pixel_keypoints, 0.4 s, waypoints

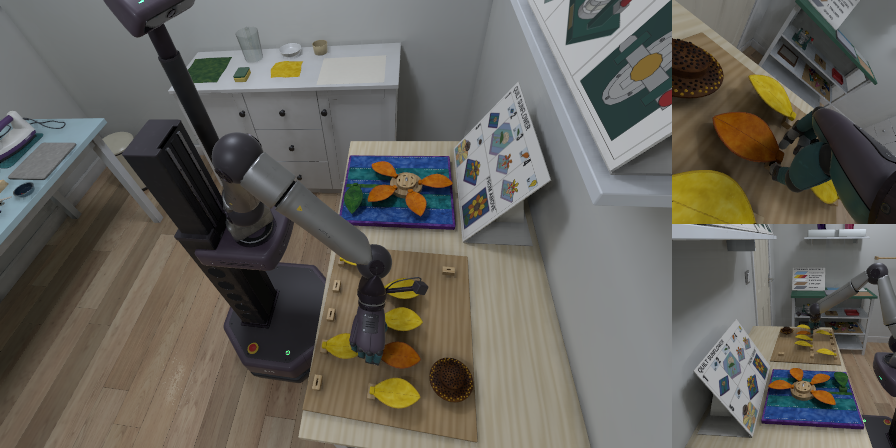R 96 303 830, 10 65 75, -18 76 -63, 12, tips 15 28 124, 16 66 126, 7 43 74, -10 41 66, -22 39 60. Base. Camera 883, -11 -62 -78

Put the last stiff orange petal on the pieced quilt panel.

R538656501540680498538696503t500505500i500495500m500500500r500500500l500500499 B500500500
